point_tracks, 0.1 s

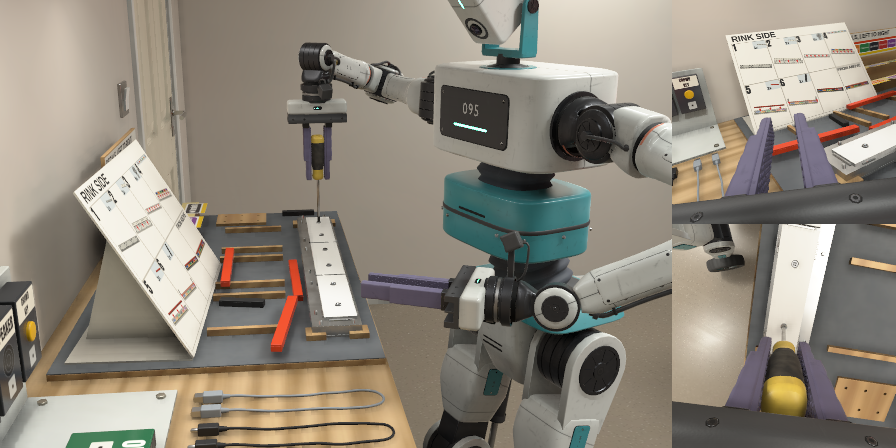R -41 -113 1729, 1 96 28, -99 4 -10, 29. L 54 90 1115, -94 -8 33, 34 -27 90, 24. Base. Camera 531, -1 -96 -28
0: (315.9, 119.9, 1.695)
1: (327.6, 172.5, 1.731)
2: (306.1, 173.2, 1.726)
10: (453.9, 293.9, 1.076)
11: (376.6, 279.6, 1.135)
12: (367.8, 289.9, 1.095)
base: (0.000, 0.000, 0.000)

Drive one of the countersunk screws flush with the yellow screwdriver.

0: (315.9, 122.6, 1.697)
1: (325.3, 175.3, 1.731)
2: (308.2, 175.5, 1.731)
10: (453.6, 294.0, 1.076)
11: (376.4, 279.7, 1.135)
12: (367.5, 290.0, 1.096)
